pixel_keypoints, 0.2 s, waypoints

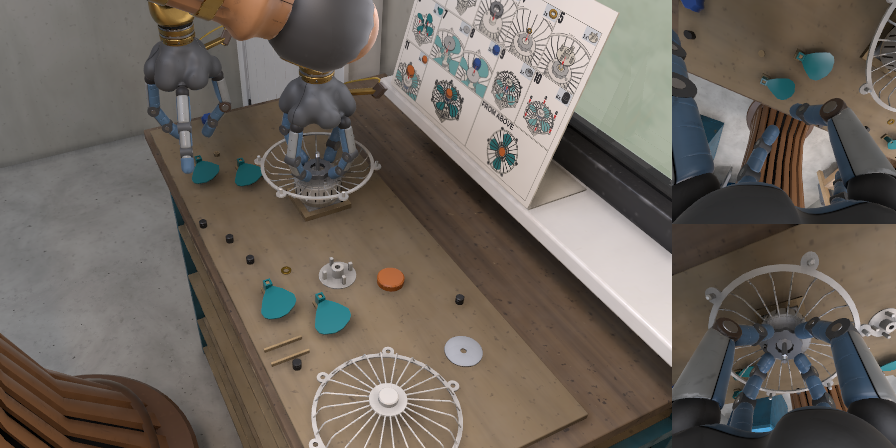R -33 -112 1229, 0 75 66, -59 53 -61, 50, tips 0 -33 179, 34 0 178, 0 36 179, -35 0 178. L -268 -178 1245, 0 76 65, 99 -8 9, 30, tips 0 25 179, 146 0 157, 0 -25 179, -146 0 157. Base. Camera 819, 0 -76 -65

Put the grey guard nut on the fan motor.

R480326501492401495470419507t500510496i487499495m500484493r514500494 L348271500372356500343358500t500500500i500500500m500500500r500500500 B500500500
